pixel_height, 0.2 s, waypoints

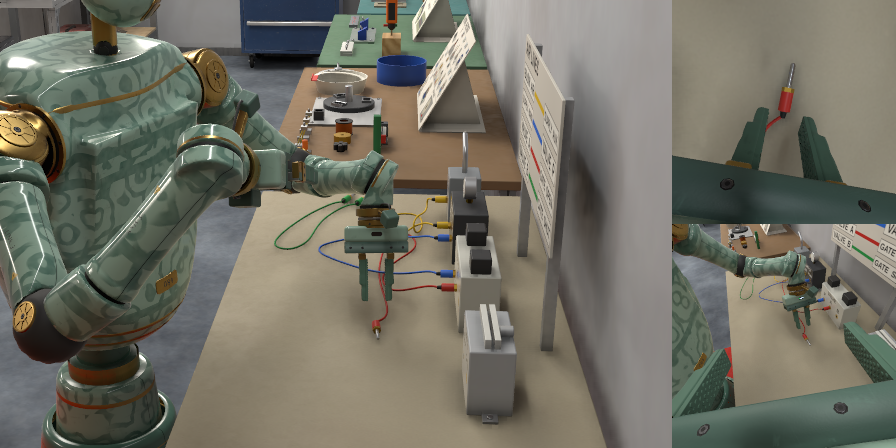R -91 461 1316, 27 40 88, 96 -13 -24, 110. L 71 791 1637, 1 93 -38, -100 0 -3, 31. Base. Camera 851, 0 37 93, 100 0 0

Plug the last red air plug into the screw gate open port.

R269178390 L375300048500499500500 B500500500
